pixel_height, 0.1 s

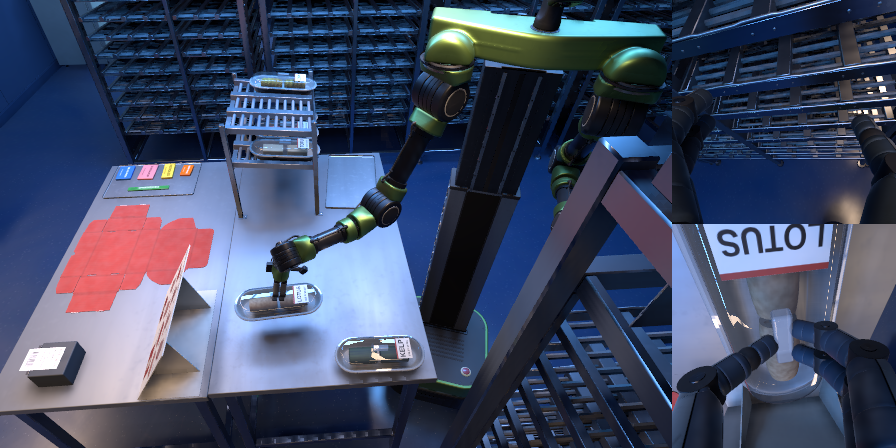R -192 1112 825, -18 97 -14, 16 -11 -98, 9, tips 0 -13 143, 12 13 146, -12 13 146. L 668 965 666, 25 51 -82, -94 34 -8, 116, tips 0 68 146, 12 -66 147, -12 -66 147. Base. Camera 1289, 0 69 72, 100 0 0

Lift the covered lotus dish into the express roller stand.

R276292178500500500491t500527484i500477488m500476488 L573307324500500500499t500499500i500500500m500500500 B500500500
